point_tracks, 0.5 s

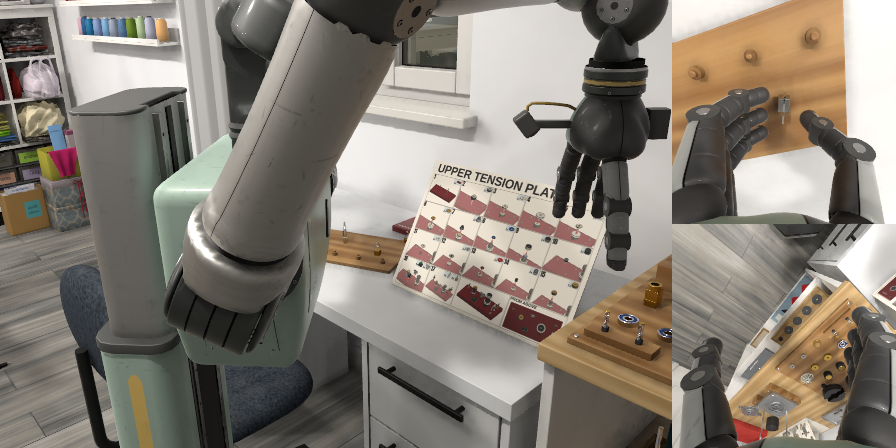R 289 4 674, 4 93 35, 11 -35 93, 126, tips 0 -75 145, 23 74 147, 0 74 147, -23 74 147. L -168 -15 1673, 4 94 35, -67 -23 70, 32, tips 0 26 145, 23 -23 146, 0 -24 147, -23 -24 146. Base. Camera 629, -4 -93 -35
0: (608.4, 118.8, 0.632)
1: (615.8, 252.4, 0.607)
2: (578.1, 204.7, 0.742)
3: (0.000, -0.075, 0.145)
4: (0.023, 0.074, 0.147)
5: (0.000, 0.074, 0.147)
6: (-0.023, 0.074, 0.147)
10: (270.8, 175.7, 1.631)
11: (268.5, 215.5, 1.692)
12: (279.9, 219.8, 1.655)
13: (0.000, 0.026, 0.145)
14: (0.023, -0.023, 0.146)
15: (0.000, -0.024, 0.147)
16: (-0.023, -0.024, 0.146)
base: (0.000, 0.000, 0.000)

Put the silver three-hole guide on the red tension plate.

0: (607.9, 118.5, 0.632)
1: (615.5, 252.2, 0.606)
2: (577.8, 204.5, 0.742)
10: (270.3, 177.0, 1.633)
11: (268.3, 216.9, 1.692)
12: (279.7, 221.0, 1.655)
13: (0.000, 0.025, 0.145)
